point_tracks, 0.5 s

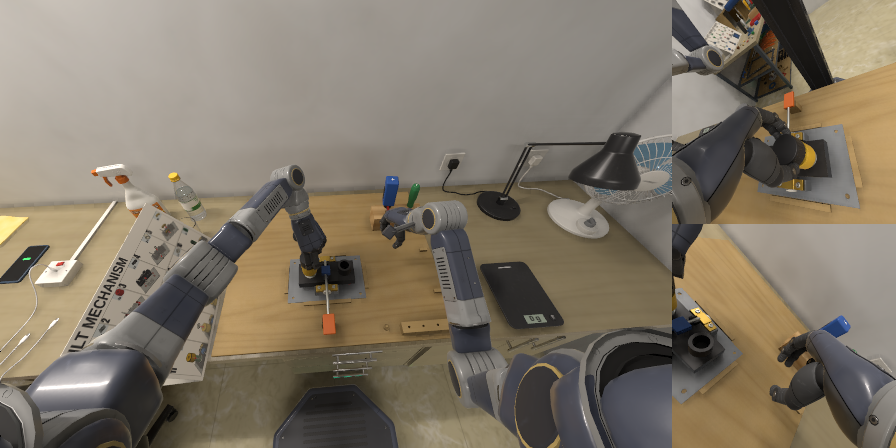R 162 41 713, 0 64 77, -35 -72 60, 37, tips 15 21 124, 24 73 125, 6 73 125, -10 41 66, -21 39 60. L -84 100 714, 0 64 76, -48 -67 57, 42, tips 16 -18 124, 25 -75 125, 7 -76 125, -10 -44 55, -22 -42 50. Base. Head -4 50. Camera 758, 0 -64 -77
0: (398.3, 209.1, 0.621)
1: (394.8, 244.3, 0.696)
2: (385.4, 229.7, 0.730)
3: (0.015, 0.021, 0.124)
4: (0.024, 0.073, 0.125)
5: (0.006, 0.073, 0.125)
6: (-0.010, 0.041, 0.066)
7: (-0.021, 0.039, 0.060)
10: (302.5, 231.7, 0.622)
11: (302.4, 249.0, 0.731)
12: (311.0, 264.8, 0.696)
13: (0.016, -0.018, 0.124)
14: (0.025, -0.075, 0.125)
15: (0.007, -0.076, 0.125)
16: (-0.010, -0.044, 0.055)
17: (-0.022, -0.042, 0.050)
base: (0.000, 0.000, 0.000)
head: (-0.074, 0.871)

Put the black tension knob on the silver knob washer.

0: (398.1, 208.9, 0.621)
1: (394.6, 244.3, 0.696)
2: (385.1, 229.5, 0.730)
3: (0.014, 0.021, 0.124)
5: (0.006, 0.074, 0.125)
10: (302.1, 232.1, 0.622)
11: (293.9, 255.8, 0.717)
12: (319.3, 258.2, 0.711)
13: (0.015, -0.011, 0.124)
14: (0.024, -0.082, 0.125)
15: (0.007, -0.083, 0.125)
16: (-0.010, -0.039, 0.062)
17: (-0.021, -0.039, 0.058)
